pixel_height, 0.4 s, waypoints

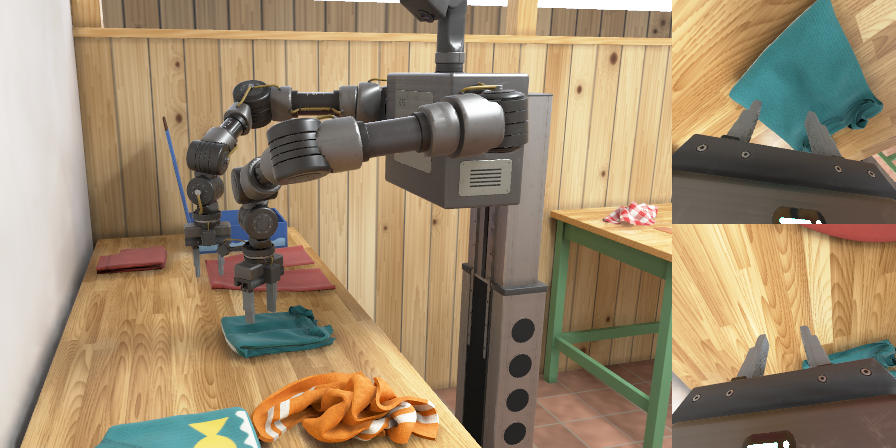R -316 487 1487, 0 100 0, 97 0 25, 45. L -163 510 1273, 0 100 4, 55 -3 83, 62. Base. Camera 590, 0 24 97, 100 0 0

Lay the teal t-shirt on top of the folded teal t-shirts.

R209270103 L257311086502465499500 B500500500
